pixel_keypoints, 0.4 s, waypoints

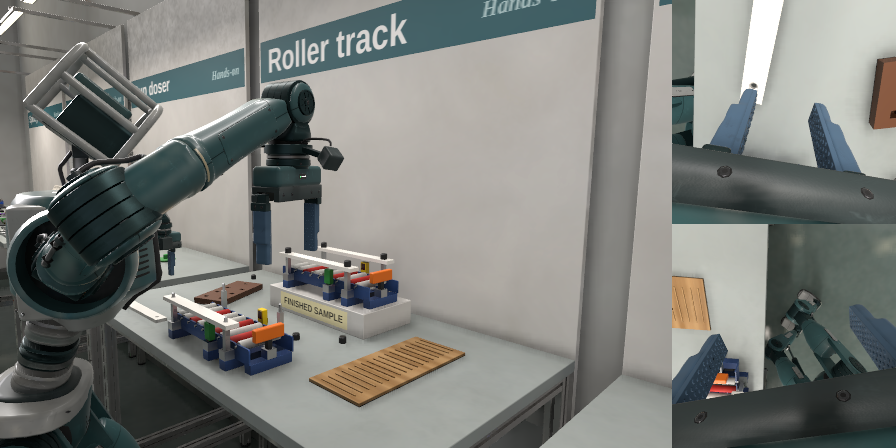R -69 36 715, -1 99 13, -49 11 -87, 110. L -526 147 1468, -1 99 13, 70 -9 71, 48. Base. Camera 468, 1 -99 -13

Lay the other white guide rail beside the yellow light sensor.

R452412500 L300521529312576527290581529
